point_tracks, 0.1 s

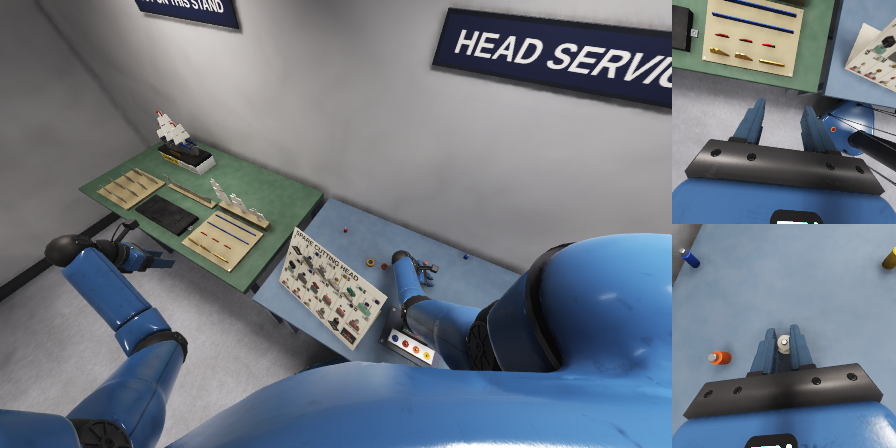R 411 254 985, 70 51 50, -16 79 -59, 19. L -559 114 723, 20 24 95, 88 39 -28, 51. Base. Camera 1745, 0 -60 -80
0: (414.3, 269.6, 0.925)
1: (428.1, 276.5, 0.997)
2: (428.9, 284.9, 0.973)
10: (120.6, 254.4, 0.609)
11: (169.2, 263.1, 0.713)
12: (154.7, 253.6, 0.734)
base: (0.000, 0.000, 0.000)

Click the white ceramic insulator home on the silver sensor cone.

0: (414.4, 269.3, 0.922)
1: (428.4, 278.2, 0.989)
2: (428.8, 282.6, 0.977)
10: (120.6, 254.4, 0.609)
11: (169.3, 263.1, 0.713)
12: (154.7, 253.6, 0.734)
